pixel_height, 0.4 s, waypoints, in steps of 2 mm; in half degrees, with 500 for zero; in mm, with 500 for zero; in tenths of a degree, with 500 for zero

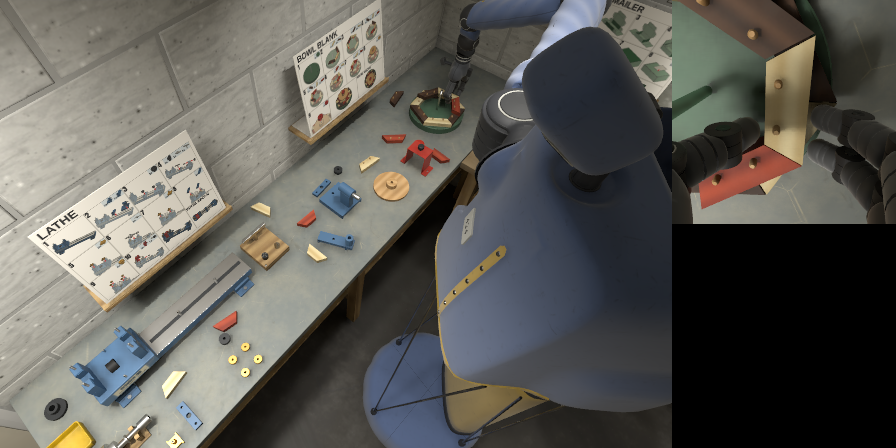R 492 1186 1398, 1 100 1, 60 -2 80, 39, tips 0 -31 176, 15 30 178, -15 31 178. Base. Camera 2106, 0 84 54, 100 0 0

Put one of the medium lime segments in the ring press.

R451094461500500500504t500498500i500502500m500502500 B500500500
